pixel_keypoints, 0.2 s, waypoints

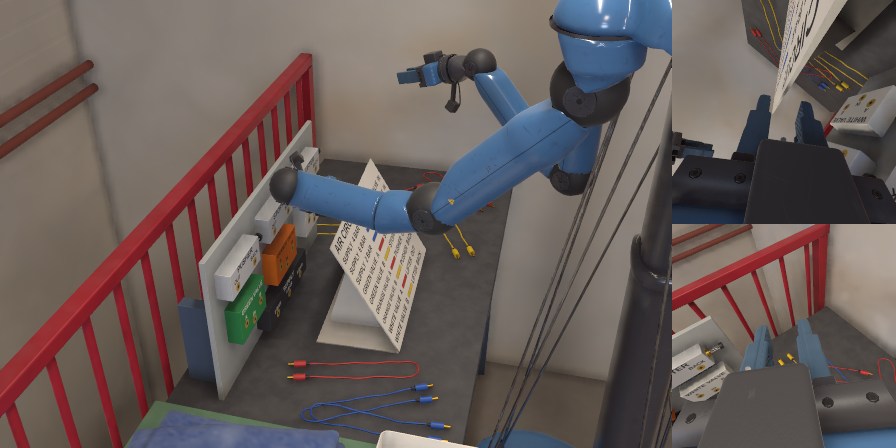R 177 -368 1904, -67 -4 74, 69 -40 60, 28. L 14 -53 1740, 50 11 86, -83 34 44, 28. Base. Camera 1157, -3 -85 -53

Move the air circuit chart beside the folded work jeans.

R607270500 L485455514503470513520460514 B500500500
